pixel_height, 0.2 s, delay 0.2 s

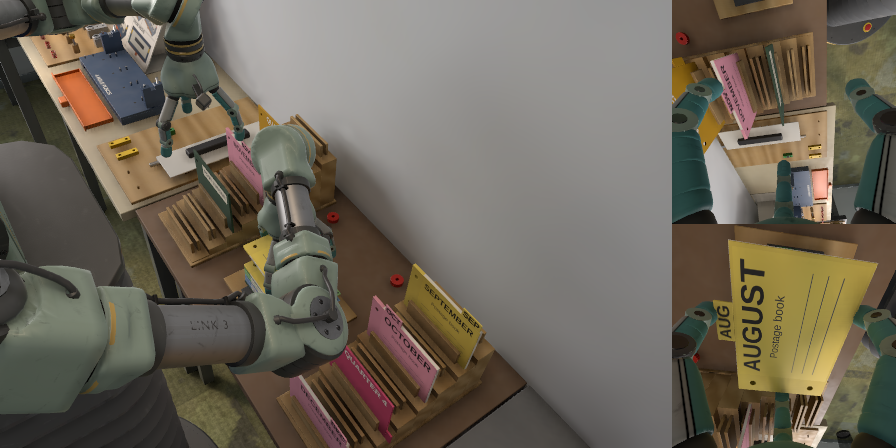R -42 760 627, 3 100 -2, -98 2 -20, 133, tips 0 -76 147, 64 41 144, -64 34 146. L -213 615 795, 0 100 0, -58 0 -82, 132, tips 0 74 147, 64 -37 147, -64 -37 147. Base. Camera 870, 4 73 68, 100 -5 0

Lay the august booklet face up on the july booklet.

R286256105500500500485t500511502i491490503m507495502 L197128255500500500507t500504500i503499500m497498500 B500500500
